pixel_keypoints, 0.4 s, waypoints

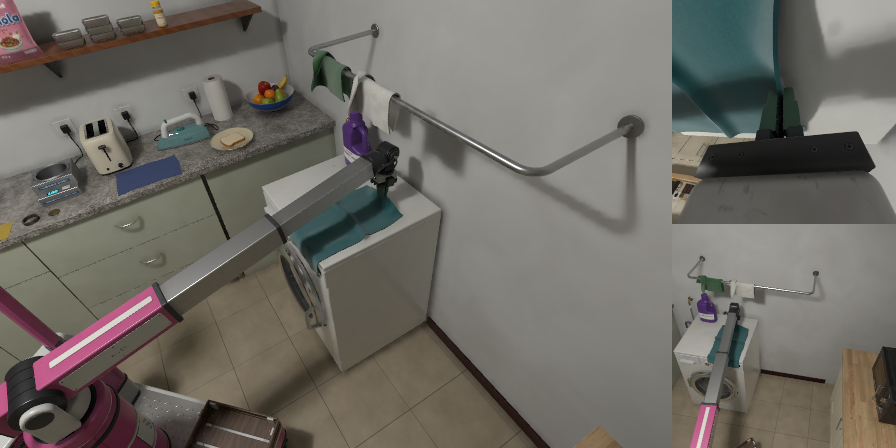R 189 -129 1511, -4 78 63, 86 -29 42, 4. Camera 1860, -9 -72 -68

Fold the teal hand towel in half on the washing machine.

R555413514551451517558447518
